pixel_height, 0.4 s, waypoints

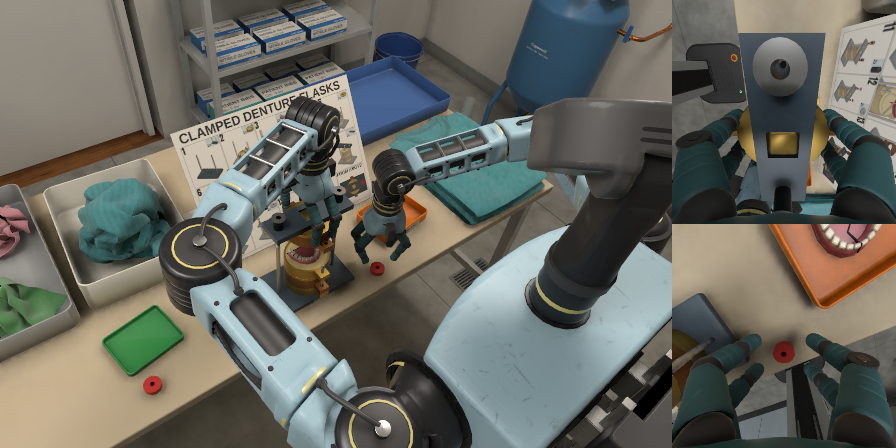R 146 847 700, 0 100 0, 98 0 18, 45, tips 19 -31 131, 19 31 131, -19 31 131, -19 -31 131. L -4 707 652, 0 100 0, -59 0 81, 78, tips 20 46 131, 19 -48 132, -19 -47 132, -19 46 132. Base. Camera 900, 5 74 67, 100 -7 0

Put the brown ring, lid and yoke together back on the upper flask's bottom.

R377249053500500500501t500499500i500500500m500500500r500500500 L308222187500500500486t499472496i502545491m502543492r502460492 B500500500
